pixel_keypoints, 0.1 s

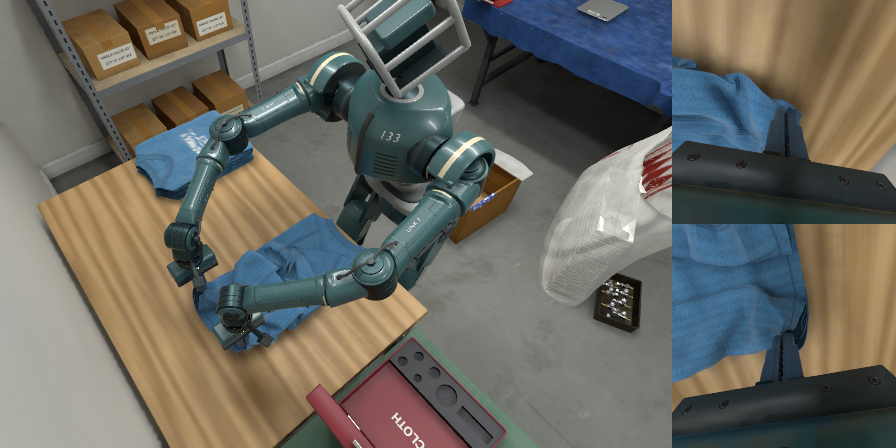R -362 167 1139, -2 66 75, -76 48 -44, 2. L -230 291 1047, -7 61 79, -75 48 -45, 2. Base. Camera 1871, 0 -60 -80

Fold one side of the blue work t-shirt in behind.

R354550498366589496362593499 L401642497403678498408672495 B500500500
